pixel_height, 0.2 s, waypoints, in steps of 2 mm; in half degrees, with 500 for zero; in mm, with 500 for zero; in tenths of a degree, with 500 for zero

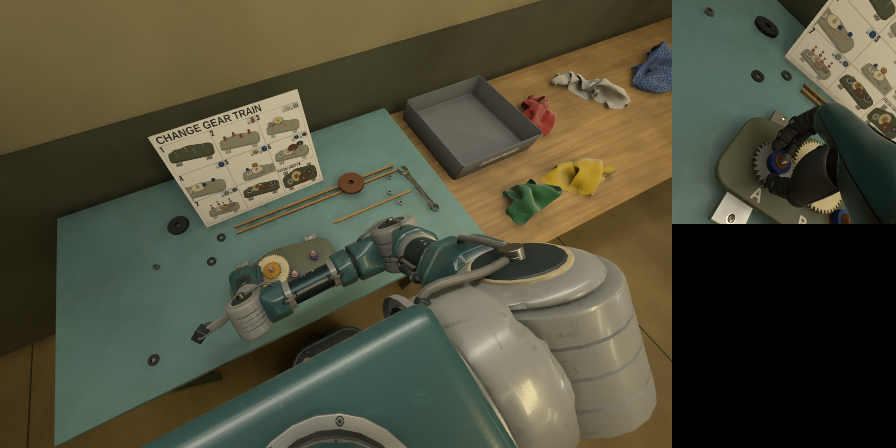R -233 705 150, -3 100 1, -50 -3 87, 26, tips 15 26 125, 25 66 126, 7 67 126, -10 43 56, -22 42 51. Base. Camera 1615, 0 90 45, 100 0 0

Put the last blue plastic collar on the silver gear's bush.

R249289455500500500507t500498500i499505499m500503499r500499504l500499503 B500500500
